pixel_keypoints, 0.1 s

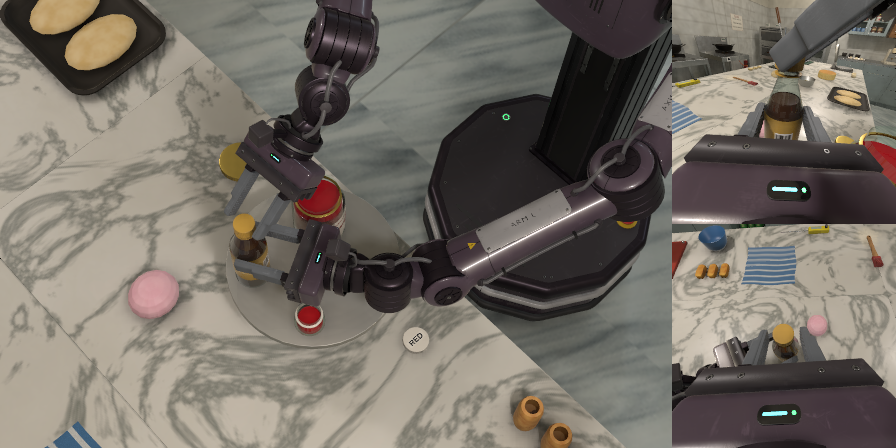R -123 -7 1470, -50 78 37, -73 -61 30, 44. L -123 33 1536, -95 -24 22, 31 -86 41, 53. Camera 1579, -1 -44 -90

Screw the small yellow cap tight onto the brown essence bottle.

R434369506429502503389477499 L491562501421503500406560502
